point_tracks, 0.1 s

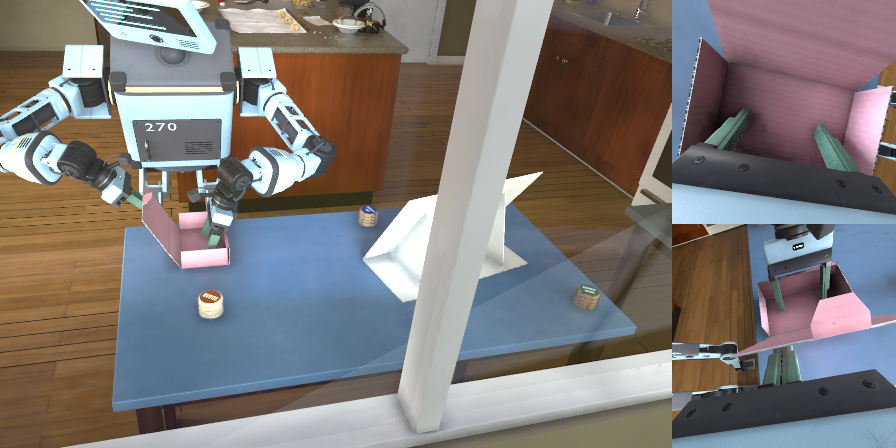R -485 -43 1470, 65 53 54, 24 53 -81, 0. L -343 47 1506, -43 81 40, -25 -53 81, 90. Base. Camera 882, 8 -84 -53
0: (108.0, 180.0, 1.406)
1: (148.3, 204.6, 1.479)
2: (148.1, 208.5, 1.462)
10: (221.8, 203.4, 1.458)
11: (204.7, 229.4, 1.551)
12: (207.3, 252.4, 1.462)
base: (0.000, 0.000, 0.000)

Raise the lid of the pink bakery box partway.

0: (100.3, 176.6, 1.398)
1: (140.4, 201.8, 1.474)
2: (140.0, 206.7, 1.454)
10: (221.5, 205.0, 1.461)
11: (204.5, 230.8, 1.553)
12: (207.1, 254.0, 1.464)
